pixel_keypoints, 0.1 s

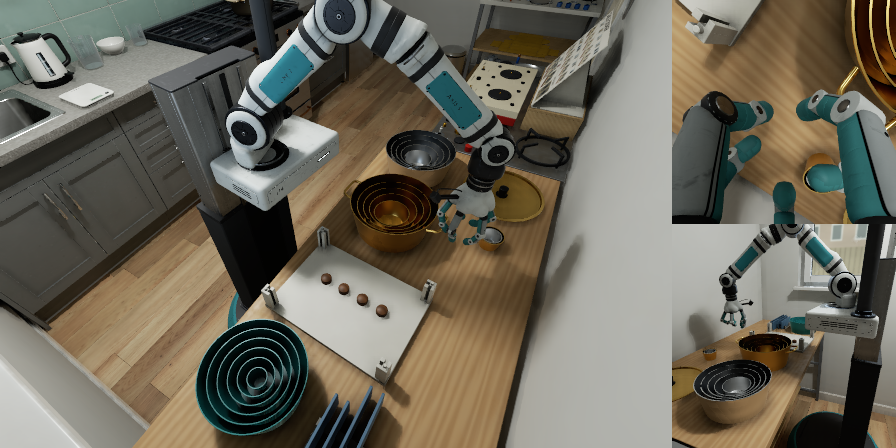R 323 22 885, -7 75 66, 73 -42 55, 39, tips 0 -29 147, 30 -10 147, 16 22 108, -16 22 108, -29 -9 146. Base. Camera 835, -3 -67 -74

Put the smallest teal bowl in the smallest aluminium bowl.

R620470476599533477613516482i500500500m500500500r499500500l500501500 B500500500
